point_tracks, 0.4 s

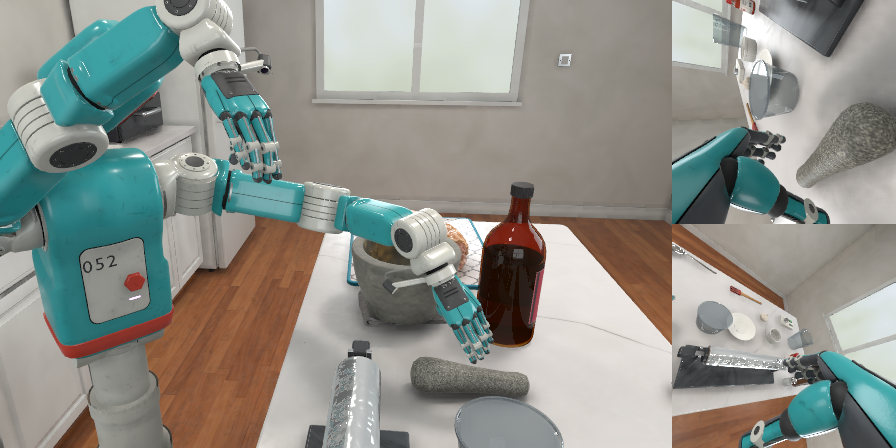R -84 -60 512, 0 93 36, 63 28 -72, 63, tips 10 -8 81, 14 69 82, 3 70 83, -8 70 80, -19 69 68. L 180 163 722, 38 78 50, -23 -45 87, 63, tips 10 8 81, 14 -68 83, 3 -67 83, -8 -64 81, -19 -61 71. Camera 500, 0 -93 -36
0: (244.5, 36.2, 0.469)
1: (231.5, 155.7, 0.543)
2: (274.3, 172.2, 0.482)
3: (0.010, -0.008, 0.081)
4: (0.014, 0.069, 0.082)
5: (0.003, 0.070, 0.083)
6: (-0.008, 0.070, 0.080)
7: (-0.019, 0.069, 0.068)
10: (438.5, 277.0, 0.662)
11: (449.7, 320.5, 0.758)
12: (475.9, 358.5, 0.686)
13: (0.010, 0.008, 0.081)
14: (0.014, -0.068, 0.083)
15: (0.003, -0.067, 0.083)
16: (-0.008, -0.064, 0.081)
17: (-0.019, -0.061, 0.071)

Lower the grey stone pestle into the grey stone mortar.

0: (244.5, 36.1, 0.469)
1: (231.5, 155.7, 0.542)
2: (274.3, 172.2, 0.482)
10: (441.4, 286.2, 0.666)
11: (452.2, 328.4, 0.762)
12: (478.3, 366.7, 0.690)
14: (0.014, -0.069, 0.082)
15: (0.003, -0.069, 0.082)
16: (-0.008, -0.071, 0.080)
17: (-0.019, -0.068, 0.068)
